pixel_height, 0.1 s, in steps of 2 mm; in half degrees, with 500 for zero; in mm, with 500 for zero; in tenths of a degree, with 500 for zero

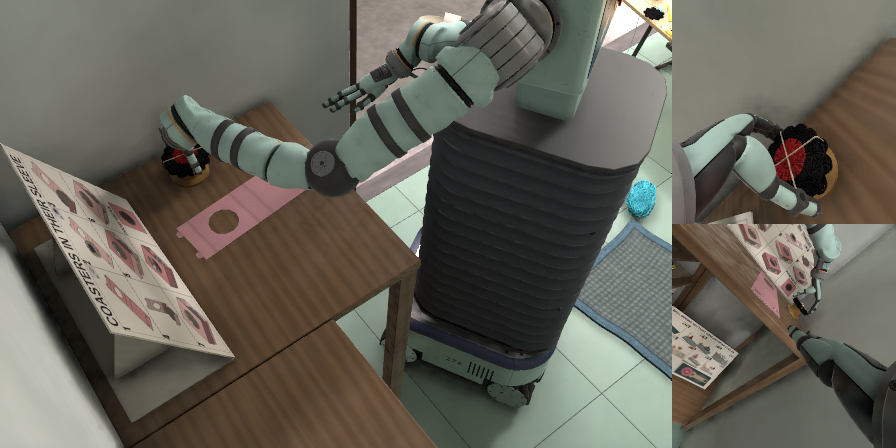R 37 1105 1119, -26 96 -3, -90 -26 -34, 25, tips 47 87 63, 22 120 81, 3 129 85. L -321 1052 950, 0 100 0, 61 0 -79, 81, tips 13 14 100, 18 -91 104, 3 -88 105. Base. Camera 1906, -2 80 59, 100 2 0

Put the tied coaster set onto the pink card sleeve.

R362110400500500500501t500500500i500501500m500500500 L184149434500500500496t500491503i500510503m500501500 B500500500
